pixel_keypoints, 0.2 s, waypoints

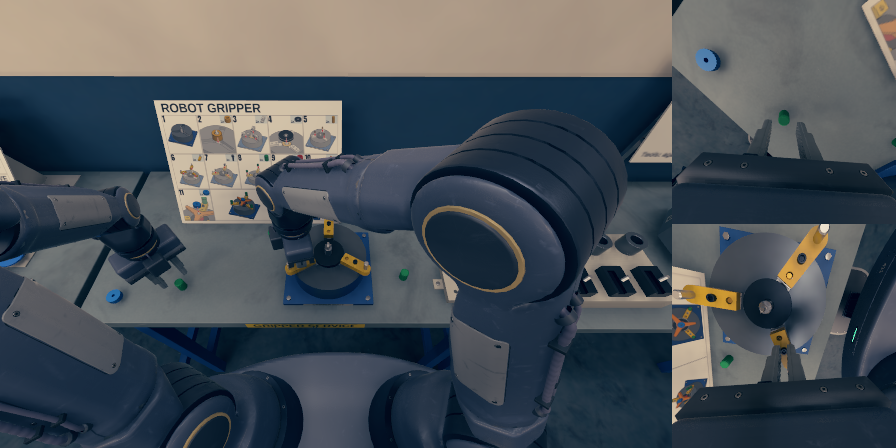R -74 73 617, 0 58 81, 25 79 -56, 9. L -354 111 640, 0 58 81, 71 -57 41, 35. Base. Head 0 54. Camera 645, 0 -58 -81

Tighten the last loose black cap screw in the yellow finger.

R457502500463537508464565493 L307532500 B500500500
